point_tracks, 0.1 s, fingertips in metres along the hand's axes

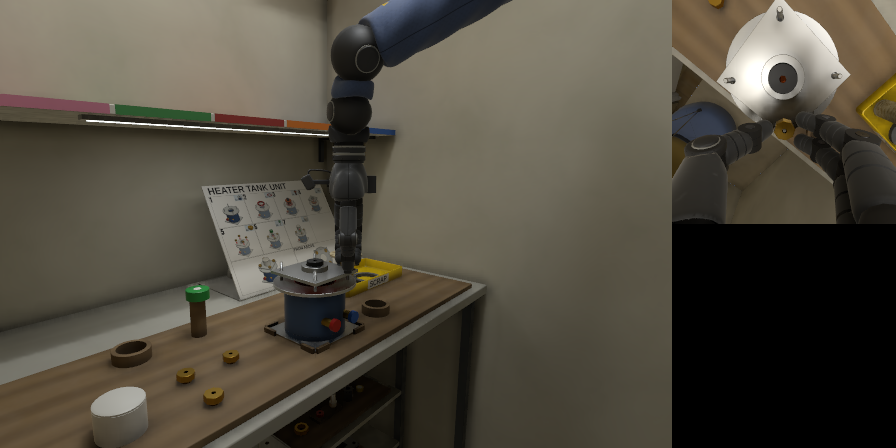R 23 63 743, 0 99 17, 4 -17 98, 26, tips 0 -25 177, 15 24 178, -15 24 178. Base. Camera 344, 1 -99 -17
0: (347.6, 192.5, 0.722)
1: (346.9, 259.7, 0.720)
2: (347.2, 253.4, 0.766)
3 thumb: (0.000, -0.025, 0.177)
4 index: (0.015, 0.024, 0.178)
5 middle: (-0.015, 0.024, 0.178)
base: (0.000, 0.000, 0.000)

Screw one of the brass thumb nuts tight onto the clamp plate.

0: (347.4, 192.3, 0.721)
1: (346.7, 259.3, 0.721)
2: (347.0, 253.5, 0.763)
3 thumb: (0.000, -0.021, 0.176)
4 index: (0.015, 0.021, 0.178)
5 middle: (-0.015, 0.021, 0.178)
